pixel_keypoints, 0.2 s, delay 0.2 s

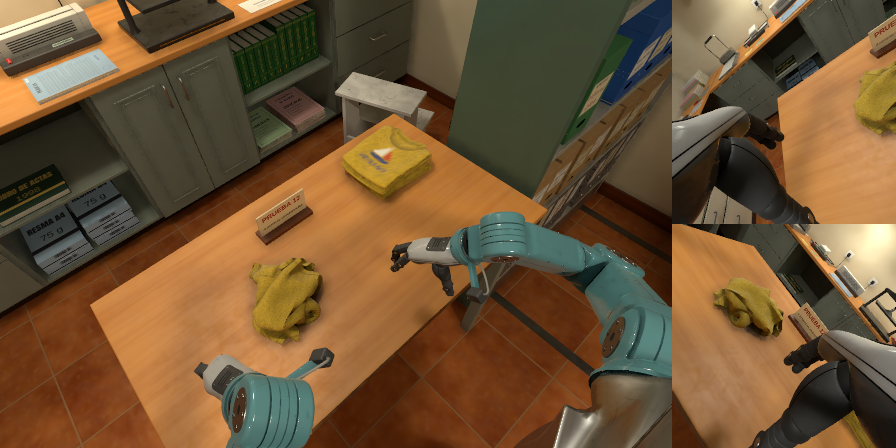R 172 108 813, 5 60 80, -85 -40 35, 96, tips 15 -12 123, 21 106 124, 4 106 125. L -135 254 607, 5 60 80, 85 39 -35, 96, tips 15 12 123, 21 -106 124, 4 -106 125. Base. Camera 880, -5 -60 -80

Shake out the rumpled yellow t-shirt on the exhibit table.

R591527504611597503558559503 L388710505440781504381719504 B560425499
